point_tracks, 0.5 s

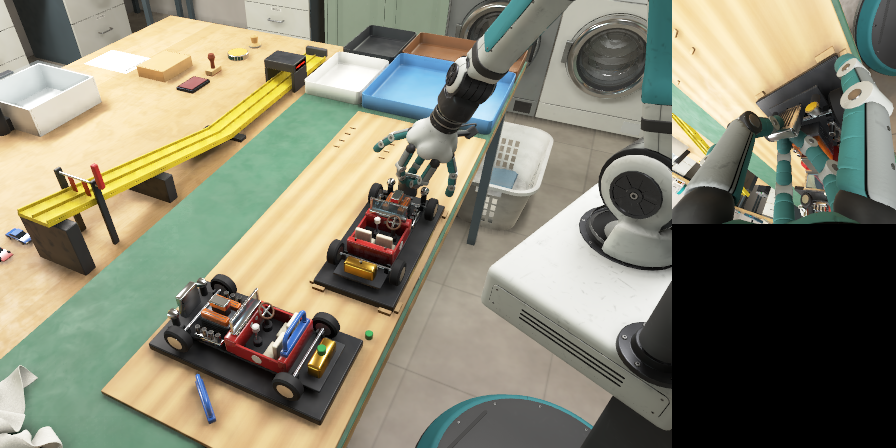R 154 -99 1087, -33 60 73, -43 59 -68, 10, tips 0 -14 147, 89 -29 145, 8 10 146, -7 9 146, -89 -29 145. Base. Camera 730, 0 -76 -65
0: (435.1, 134.2, 1.000)
1: (410.7, 172.2, 1.097)
2: (406.0, 179.6, 1.077)
3: (0.000, -0.014, 0.147)
4: (0.089, -0.029, 0.145)
5: (0.008, 0.010, 0.146)
6: (-0.007, 0.009, 0.146)
7: (-0.089, -0.029, 0.145)
base: (0.000, 0.000, 0.000)

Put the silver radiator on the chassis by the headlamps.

0: (435.1, 137.8, 1.001)
1: (409.1, 175.7, 1.096)
2: (406.2, 180.9, 1.082)
3: (0.000, 0.007, 0.133)
5: (0.006, -0.004, 0.138)
6: (-0.002, -0.013, 0.132)
7: (-0.090, -0.029, 0.145)
